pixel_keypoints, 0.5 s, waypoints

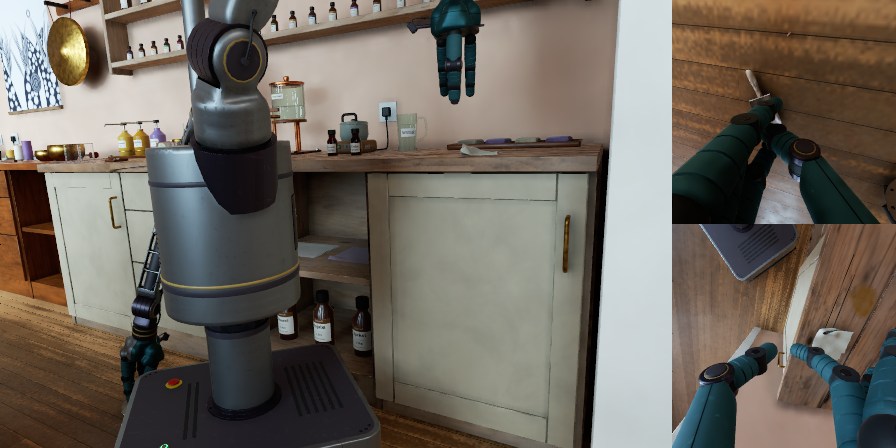R 315 -347 1229, 4 98 20, 28 -20 94, 21, tips 0 -26 232, 37 163 208, 0 23 235, -37 156 213. L -724 618 1731, -17 94 29, 90 27 -34, 0, tips 0 -36 223, 37 -15 249, 0 -54 252, -37 -15 249. Camera 992, -5 -98 -20

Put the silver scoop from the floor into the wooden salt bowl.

R617232500617303497617304503t500499500i500501499m500501500r500507493 L309708503309751503305748503t500484485i500499500m500529499r500499500
